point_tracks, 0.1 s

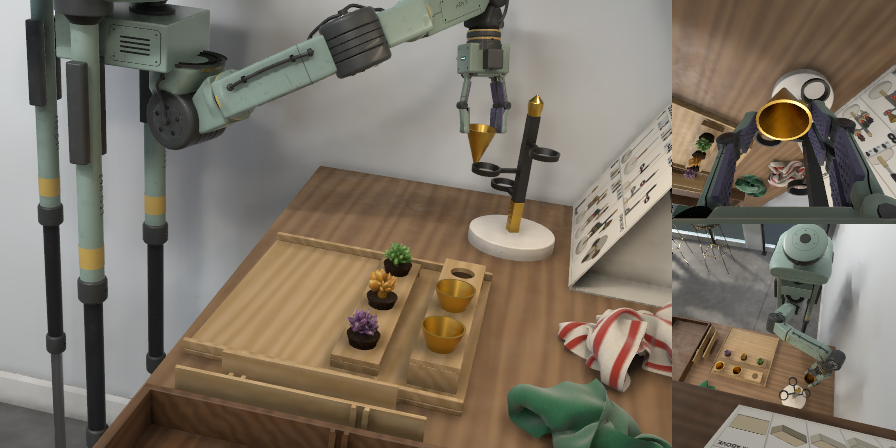R 274 -188 1582, 0 99 11, 94 -3 33, 58. Base. Camera 619, 9 -92 -39
0: (482.2, 58.4, 1.568)
1: (462.3, 123.0, 1.569)
2: (498.8, 123.3, 1.595)
base: (0.000, 0.000, 0.000)

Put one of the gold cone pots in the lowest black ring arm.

0: (501.6, 65.3, 1.575)
1: (483.3, 129.9, 1.577)
2: (517.5, 129.6, 1.600)
